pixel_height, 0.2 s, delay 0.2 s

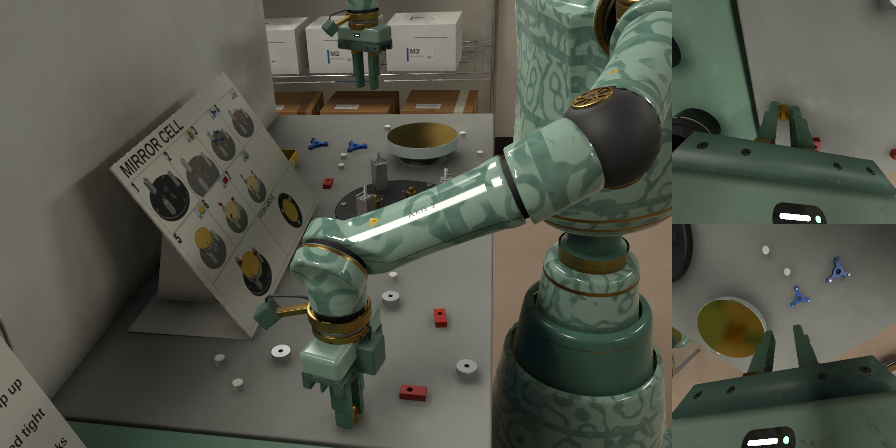R 32 431 1423, 0 100 0, -75 0 66, 27. L -30 573 598, 1 100 0, 45 0 89, 17. Base. Camera 587, -4 48 88, 100 8 0

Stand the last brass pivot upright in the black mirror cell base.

R366082157500500500500 L353373041500507500483
